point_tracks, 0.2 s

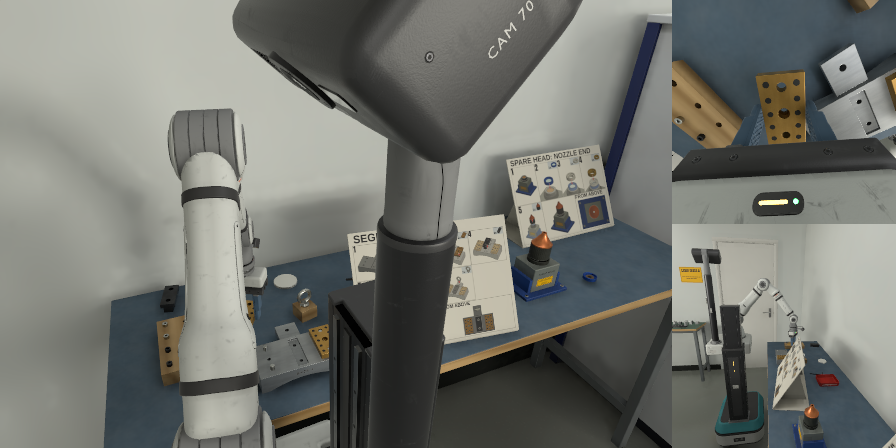R -216 210 1087, 0 87 49, 99 7 -11, 50. Base. Camera 806, 0 -88 -47
0: (239.2, 269.7, 1.028)
1: (230.0, 310.0, 1.091)
2: (258.4, 312.6, 1.083)
base: (0.000, 0.000, 0.000)

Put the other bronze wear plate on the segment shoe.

0: (245.3, 274.0, 0.988)
1: (236.9, 317.4, 1.045)
2: (263.1, 317.0, 1.047)
